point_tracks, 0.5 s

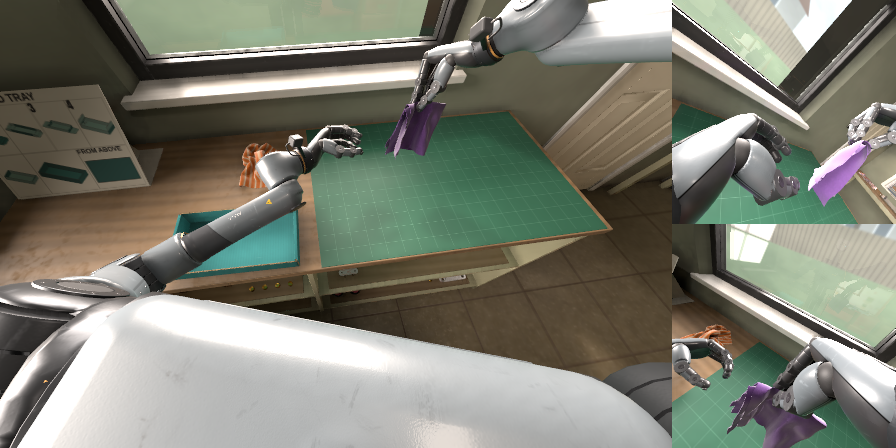R 188 -281 510, -29 56 78, -35 -82 46, 0, tips 16 34 124, 24 50 125, 6 51 126, -13 48 121. L 53 -207 582, 98 6 17, 4 86 -51, 31, tips 17 -23 124, 26 -71 125, 6 -71 125, -15 -71 121. Base. Head 10 60. Camera 1416, 0 -50 -87
0: (454.9, 36.2, 0.417)
1: (419.9, 102.3, 0.505)
2: (415.3, 97.3, 0.515)
3: (0.016, 0.034, 0.124)
4: (0.024, 0.050, 0.125)
5: (0.006, 0.051, 0.126)
6: (-0.013, 0.048, 0.121)
10: (309.0, 137.7, 0.561)
11: (356.1, 150.3, 0.569)
12: (354.5, 137.0, 0.595)
13: (0.017, -0.023, 0.124)
14: (0.026, -0.071, 0.125)
15: (0.006, -0.071, 0.125)
16: (-0.015, -0.071, 0.121)
base: (0.000, 0.000, 0.000)
head: (0.175, 1.048)

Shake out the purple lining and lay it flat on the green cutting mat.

0: (455.0, 36.2, 0.417)
1: (419.9, 102.3, 0.505)
2: (415.4, 97.3, 0.514)
3: (0.019, 0.054, 0.118)
4: (0.023, 0.042, 0.121)
5: (0.006, 0.043, 0.122)
6: (-0.013, 0.047, 0.121)
10: (319.6, 141.5, 0.564)
11: (366.1, 152.3, 0.575)
12: (364.5, 142.3, 0.595)
13: (0.017, -0.032, 0.123)
14: (0.025, -0.064, 0.124)
15: (0.006, -0.064, 0.125)
16: (-0.014, -0.064, 0.121)
head: (0.172, 1.046)
